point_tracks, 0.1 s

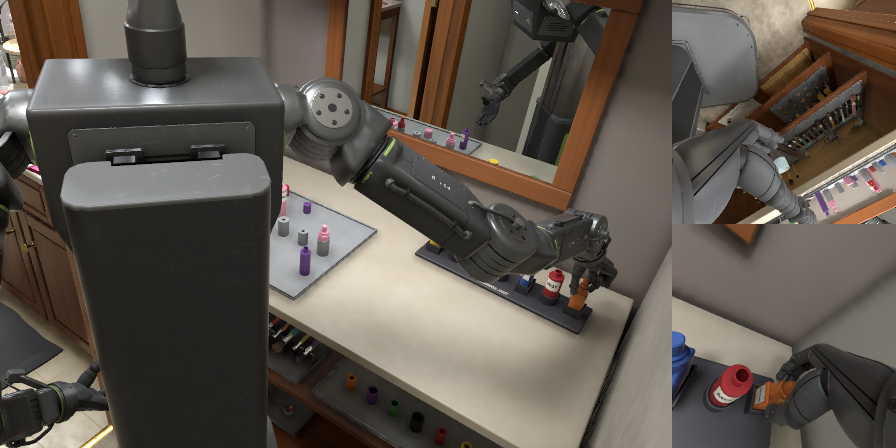R 514 133 1167, -10 84 54, 89 -17 43, 30, tips 13 18 104, 20 61 105, 5 60 105, -9 34 52, -19 34 47. L -389 254 1017, 54 -61 58, -15 -75 -65, 81, tips 13 10 103, 18 -89 104, 3 -90 105, -11 -90 102, -24 -88 86. Base. Camera 1621, 8 -83 -56
0: (601.2, 239.7, 1.102)
1: (572.3, 289.4, 1.156)
2: (589.0, 284.1, 1.178)
3: (0.013, 0.018, 0.104)
4: (0.020, 0.061, 0.105)
5: (0.005, 0.060, 0.105)
6: (-0.009, 0.034, 0.052)
7: (-0.019, 0.034, 0.047)
10: (67.6, 415.6, 0.947)
11: (110.0, 345.5, 0.984)
12: (131.9, 377.8, 1.049)
13: (0.013, 0.010, 0.103)
14: (0.018, -0.089, 0.104)
15: (0.003, -0.090, 0.105)
16: (-0.011, -0.090, 0.102)
17: (-0.024, -0.088, 0.086)
base: (0.000, 0.000, 0.000)

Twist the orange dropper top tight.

0: (602.6, 239.5, 1.099)
1: (580.0, 292.4, 1.147)
2: (585.9, 280.5, 1.183)
4: (0.020, 0.060, 0.105)
6: (-0.008, 0.034, 0.054)
